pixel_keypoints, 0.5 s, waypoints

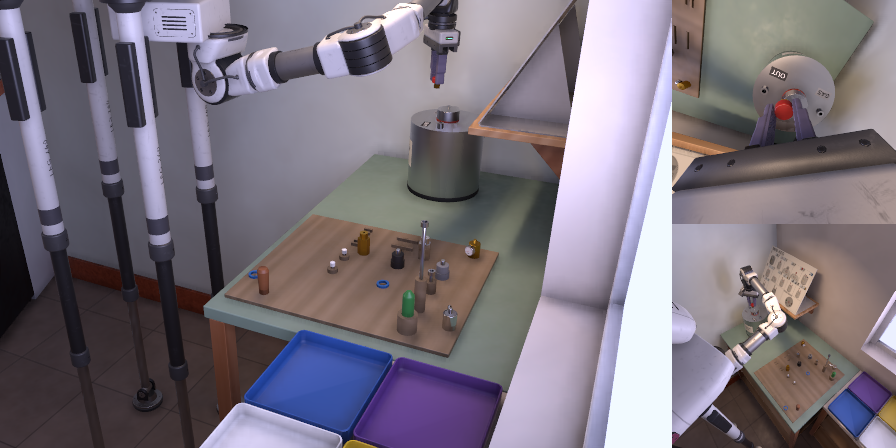R 250 -362 1662, -1 89 46, -22 -45 87, 24. Base. Camera 741, 0 -89 -46

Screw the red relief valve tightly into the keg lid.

R616218518617293521609288514 B499500500
